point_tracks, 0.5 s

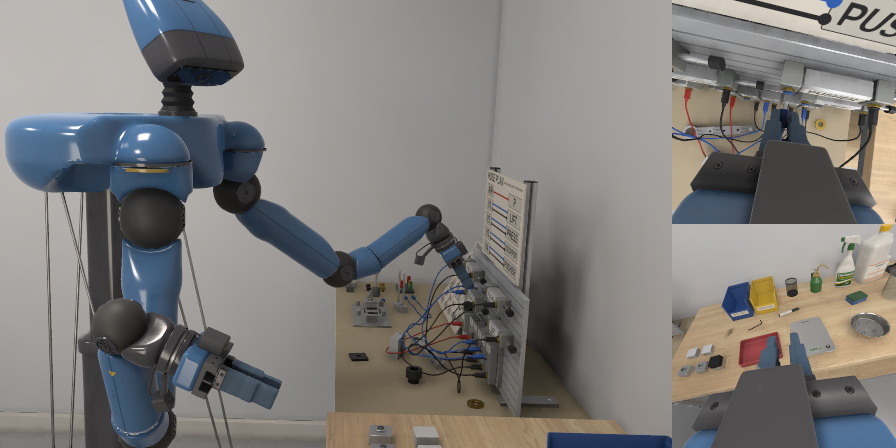R -92 231 925, 91 41 1, -7 17 -98, 19. L 380 168 1954, 52 84 15, 0 17 -99, 14. Base. Camera 785, 3 -98 -17
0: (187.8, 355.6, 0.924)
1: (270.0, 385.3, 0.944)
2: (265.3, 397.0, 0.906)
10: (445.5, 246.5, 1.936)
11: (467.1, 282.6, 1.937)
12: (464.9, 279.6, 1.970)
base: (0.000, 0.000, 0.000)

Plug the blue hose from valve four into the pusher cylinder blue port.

0: (187.6, 355.6, 0.924)
1: (269.9, 385.3, 0.944)
2: (265.2, 397.0, 0.906)
10: (452.4, 250.6, 1.936)
11: (473.6, 286.0, 1.944)
12: (472.2, 284.2, 1.964)
